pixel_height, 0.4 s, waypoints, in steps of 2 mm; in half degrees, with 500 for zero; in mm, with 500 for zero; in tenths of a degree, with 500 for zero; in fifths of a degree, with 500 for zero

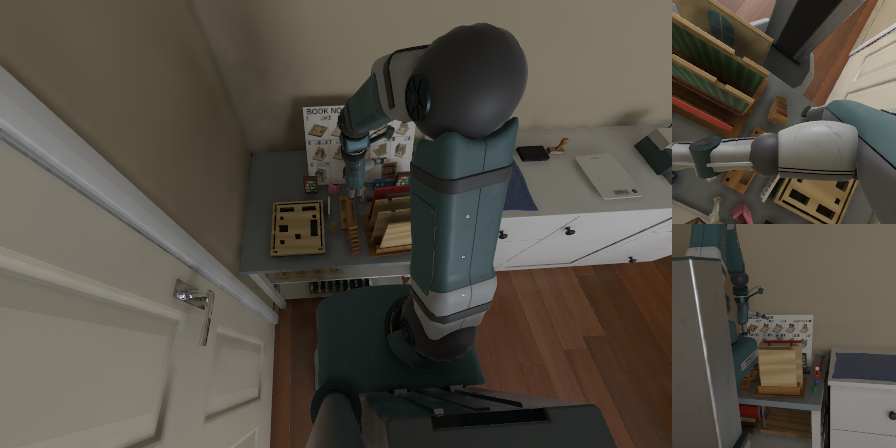R 63 631 508, 6 80 59, -8 59 -80, 61, tips 91 -5 97, 23 70 100, 5 72 105. Base. Head -3 61. Camera 1651, 0 88 48, 100 0 0

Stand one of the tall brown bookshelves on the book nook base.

R330173480501488500506t483494511i500501500m500501500 B500500500 E500500
